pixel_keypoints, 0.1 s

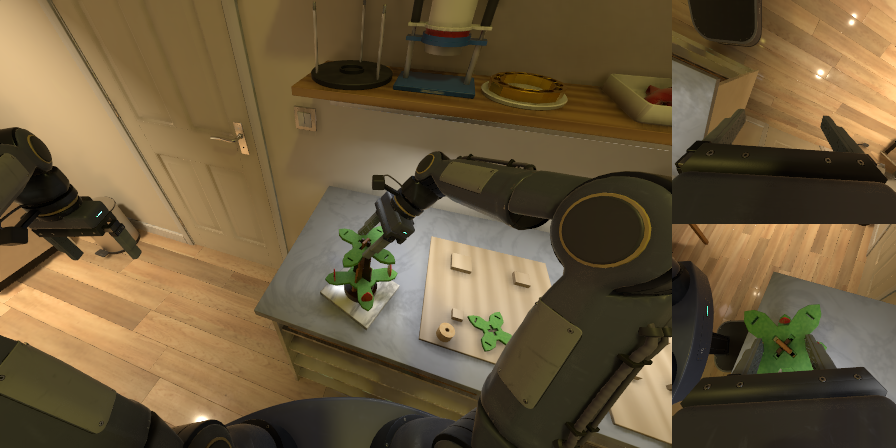R 72 43 624, -57 62 54, -9 -69 71, 61. L -474 59 534, 0 71 71, -100 2 -2, 110. Base. Camera 1559, 0 -70 -71

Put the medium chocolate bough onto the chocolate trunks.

R564479506532545510526511501 L228479508
